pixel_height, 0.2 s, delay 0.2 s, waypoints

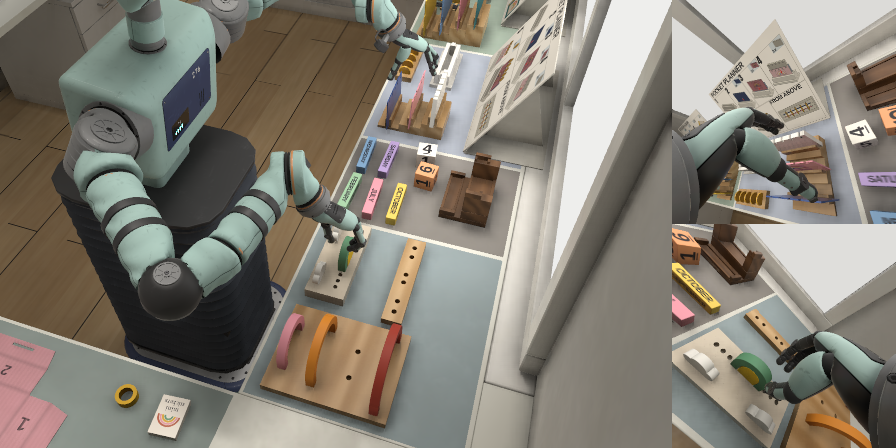R 5 914 757, -4 100 6, 96 6 -26, 27, tips 13 20 104, 19 60 105, 3 59 103. L 167 819 1169, 0 100 0, -98 0 -22, 81, tips 13 10 103, 18 -89 104, 3 -90 105. Base. Camera 1016, 0 75 66, 100 1 0

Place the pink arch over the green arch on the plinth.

R318271110500499501506t499496500i499501501m501503502 L411073197500501499500 B500500500
